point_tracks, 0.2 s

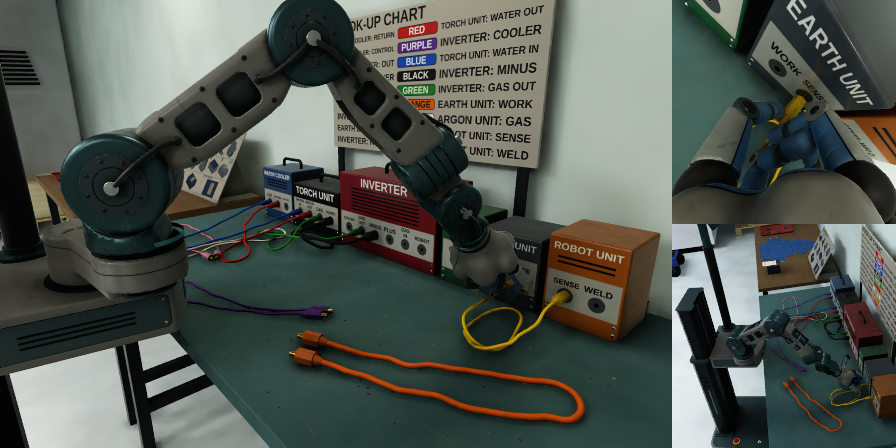R 302 115 784, 54 58 62, 64 20 -74, 11, tips 0 -14 159, -12 0 130, 0 16 157, 23 0 97. Base. Camera 391, -2 -96 -28
0: (480.0, 250.8, 0.710)
1: (494.1, 283.8, 0.795)
2: (509.9, 289.1, 0.772)
3: (0.000, -0.014, 0.159)
4: (-0.012, 0.000, 0.130)
5: (0.000, 0.016, 0.157)
6: (0.023, 0.000, 0.097)
base: (0.000, 0.000, 0.000)

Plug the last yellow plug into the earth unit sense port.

0: (479.9, 250.7, 0.710)
1: (496.8, 284.5, 0.791)
2: (507.0, 287.9, 0.777)
3: (0.000, -0.001, 0.154)
4: (-0.013, 0.000, 0.129)
5: (0.000, 0.007, 0.153)
6: (0.024, 0.000, 0.099)
